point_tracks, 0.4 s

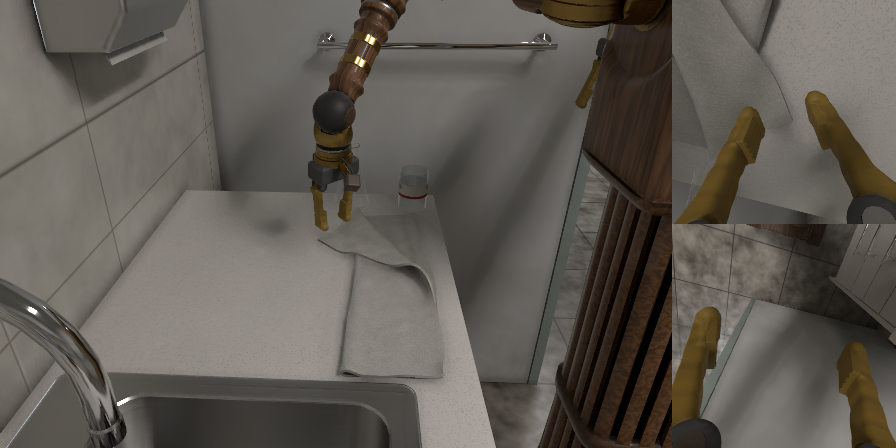R 560 -249 1050, 1 88 47, -100 -2 6, 100. L -5 -13 987, -1 84 54, -79 32 -52, 38. Camera 538, -1 -88 -47
0: (624.6, 39.1, 0.994)
1: (639.9, 101.1, 1.047)
2: (579.4, 100.7, 1.054)
10: (332.6, 159.0, 0.923)
11: (320.1, 220.8, 0.972)
12: (344.2, 211.3, 1.002)

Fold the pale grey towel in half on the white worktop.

0: (624.5, 39.3, 0.994)
1: (639.8, 101.3, 1.047)
2: (579.4, 100.9, 1.054)
10: (327.0, 163.2, 0.981)
11: (315.9, 221.7, 1.028)
12: (337.3, 211.8, 1.062)
